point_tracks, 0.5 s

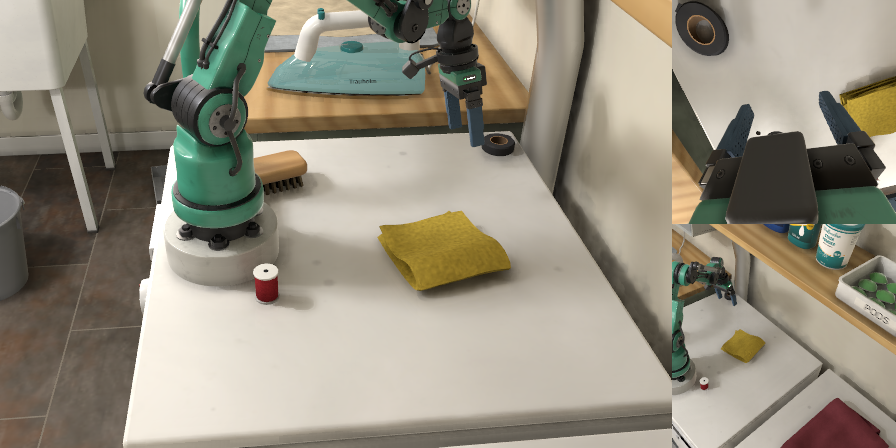R 189 -139 1071, 18 88 45, 21 41 -89, 76. Camera 1428, 1 -82 -57
0: (455.5, 46.6, 1.017)
1: (452.7, 118.3, 1.113)
2: (477.1, 137.6, 1.028)

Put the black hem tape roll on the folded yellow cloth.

0: (483.0, 41.8, 1.075)
1: (482.8, 101.7, 1.182)
2: (501.9, 127.4, 1.102)
